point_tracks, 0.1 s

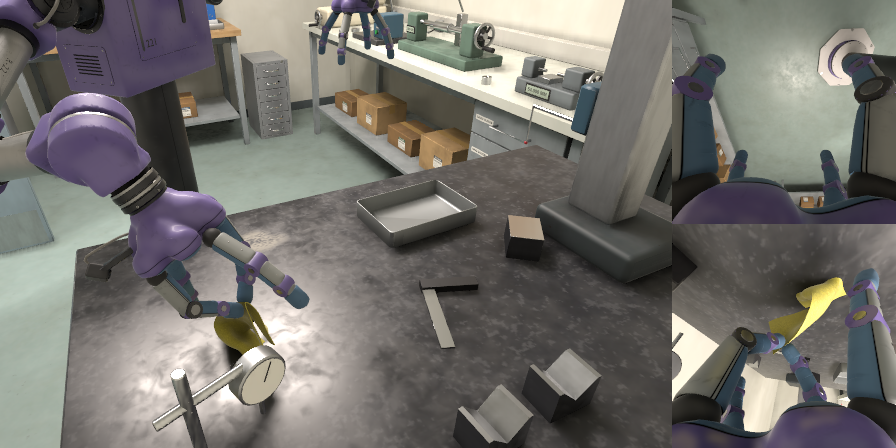R -132 106 620, 52 75 42, 43 -65 63, 0, tips 0 -11 176, 123 0 175, 0 9 174, -116 0 177. L 58 -519 1362, 2 85 53, -39 50 -78, 195, tips 0 110 179, 110 0 179, 0 -110 179, -110 0 179. Camera 528, -2 -85 -53
0: (180.3, 236.2, 0.570)
1: (234.2, 306.2, 0.613)
2: (242.6, 294.9, 0.626)
3: (0.000, -0.011, 0.176)
4: (0.123, 0.000, 0.175)
5: (0.000, 0.009, 0.174)
6: (-0.116, 0.000, 0.177)
10: (354.3, 6.3, 1.298)
11: (340.7, 57.9, 1.278)
12: (366.4, 43.5, 1.445)
13: (0.000, 0.110, 0.179)
14: (0.110, 0.000, 0.179)
15: (0.000, -0.110, 0.179)
16: (-0.110, 0.000, 0.179)

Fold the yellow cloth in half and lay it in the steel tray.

0: (174.9, 242.4, 0.564)
1: (224.8, 316.3, 0.605)
2: (235.1, 305.2, 0.617)
3: (0.000, -0.005, 0.172)
4: (0.130, 0.000, 0.170)
5: (0.000, 0.001, 0.169)
10: (354.3, 6.3, 1.298)
11: (340.7, 58.0, 1.278)
12: (366.4, 43.5, 1.445)
